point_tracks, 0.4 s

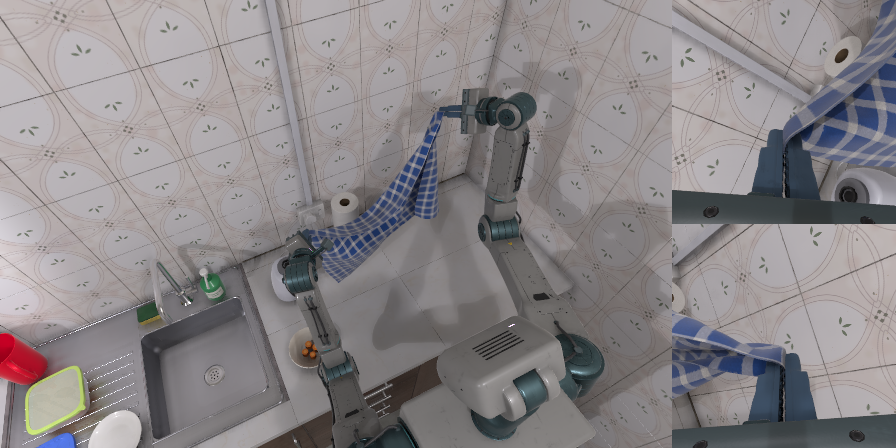R 299 -310 1071, -58 -23 79, -5 -95 -31, 2. L -87 31 1157, 1 -49 87, 58 71 40, 2. Camera 2236, -8 -63 -77
0: (481.7, 110.3, 0.977)
1: (443.5, 114.6, 1.075)
2: (443.8, 106.3, 1.068)
10: (302.6, 256.2, 1.052)
11: (308.1, 236.0, 1.161)
12: (303.6, 230.8, 1.153)

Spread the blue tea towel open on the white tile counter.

0: (497.1, 118.5, 1.018)
1: (460.9, 120.8, 1.119)
2: (460.8, 113.6, 1.111)
10: (303.2, 242.4, 1.013)
11: (306.0, 224.5, 1.125)
12: (302.9, 218.8, 1.116)
